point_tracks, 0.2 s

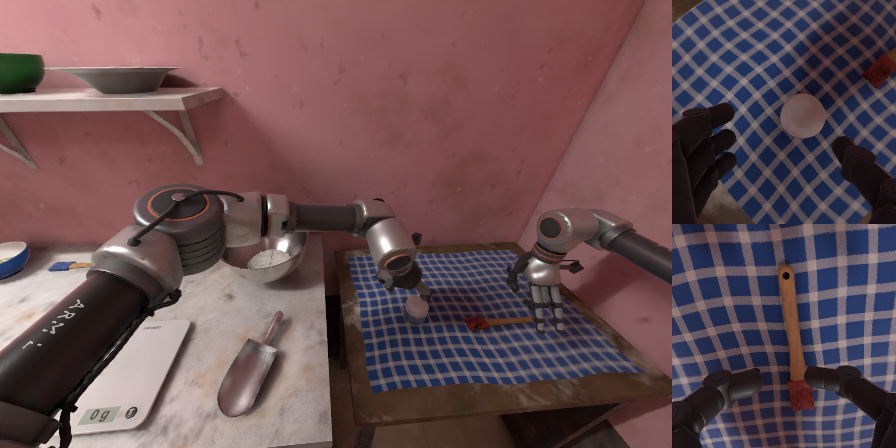R 501 200 654, 0 84 55, 1 55 -84, 30, tips 0 -25 129, 23 103 129, 0 23 131, -23 103 129. L 183 160 624, 35 52 78, 73 37 -57, 80, tips 0 50 145, 23 -48 147, 0 -48 147, -23 -48 147. Base. Head -5 34. Camera 621, 0 -83 -55
0: (539.4, 263.7, 0.589)
1: (513.1, 289.4, 0.675)
2: (525.1, 304.1, 0.633)
3: (0.000, -0.025, 0.129)
4: (0.023, 0.103, 0.129)
5: (0.000, 0.023, 0.131)
6: (-0.023, 0.103, 0.129)
10: (398.9, 267.5, 0.530)
11: (423.6, 295.1, 0.595)
12: (389.1, 275.1, 0.653)
13: (0.000, 0.050, 0.145)
14: (0.023, -0.048, 0.147)
15: (0.000, -0.048, 0.147)
16: (-0.023, -0.048, 0.147)
base: (0.000, 0.000, 0.000)
head: (-0.080, 0.585)

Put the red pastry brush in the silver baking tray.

0: (534.0, 262.3, 0.598)
1: (508.2, 287.4, 0.685)
2: (520.6, 301.7, 0.644)
3: (0.000, -0.024, 0.129)
10: (400.4, 270.4, 0.538)
11: (425.5, 297.1, 0.602)
12: (391.6, 276.3, 0.661)
